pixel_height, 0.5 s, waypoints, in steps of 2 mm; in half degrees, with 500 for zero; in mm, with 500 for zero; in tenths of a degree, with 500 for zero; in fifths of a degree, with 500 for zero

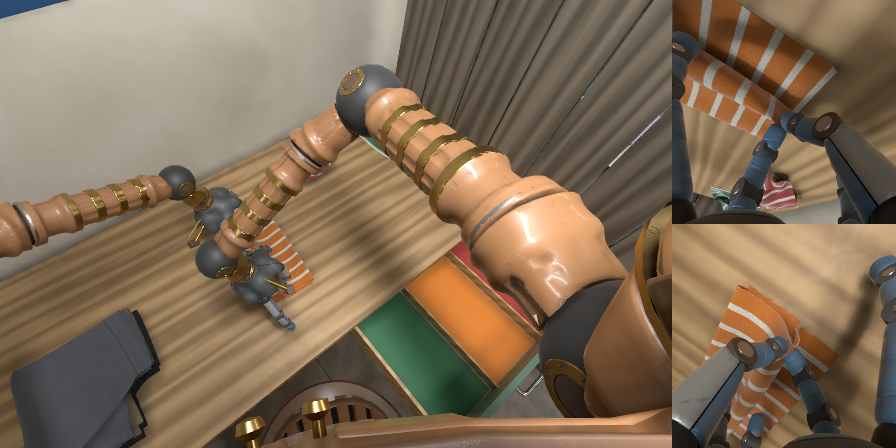R -156 858 349, 28 94 18, -89 33 -31, 0, tips 0 -7 179, 115 0 177, 0 12 180, -115 0 177. L -288 858 544, 28 94 18, -89 33 -31, 0, tips 0 9 180, 115 0 177, 0 -10 181, -115 0 177. Base. Head -15 57. Camera 1736, 0 84 54, 100 0 0

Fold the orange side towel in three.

R265297428507500489500t500509494i501500500m500484491r500500500 L230235429507500489500t500490494i500500500m500516491r499500500 B500500500
